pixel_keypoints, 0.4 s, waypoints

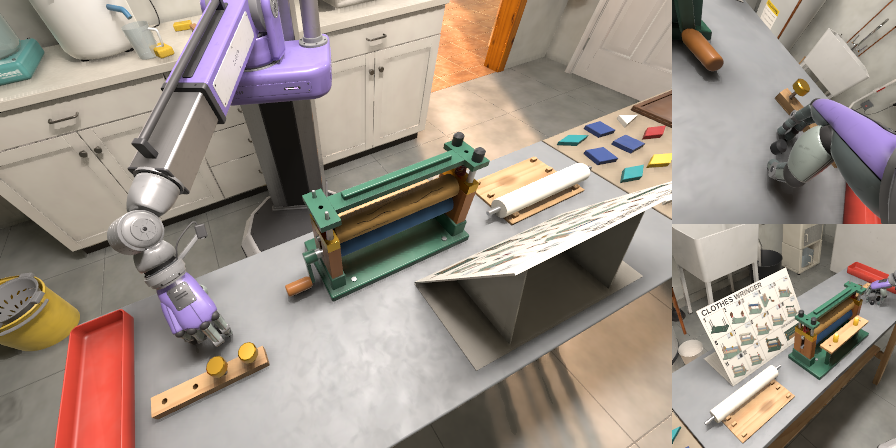R -234 199 598, 7 65 76, 63 56 -54, 40, tips 15 20 122, 24 75 123, 6 75 123, -8 31 77, -18 32 69. Base. Camera 586, -7 -65 -76

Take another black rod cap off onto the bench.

R354602488374628493387664487t500499500i500501500m500501500r500500500l500501502 B500499500
